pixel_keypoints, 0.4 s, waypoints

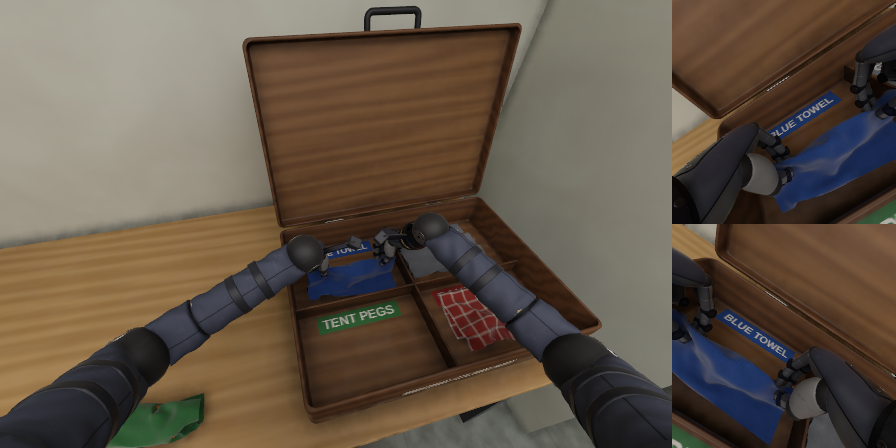R 128 101 765, -13 78 61, -29 -62 73, 1, tips 16 40 123, 23 56 125, 6 56 125, -10 42 57, -22 41 53. L -32 129 736, 17 73 66, 19 63 -75, 2, tips 15 -40 123, 23 -57 125, 7 -57 125, -10 -42 56, -22 -41 51. Base. Head 0 45. Camera 687, 0 -71 -71

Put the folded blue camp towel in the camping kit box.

R550499544542550542540545534t500502499i499499500m500499499r500500500l500500500 L475519546486567543486561535t502489496i499506498m499505498r500500500l500500500 B500500500
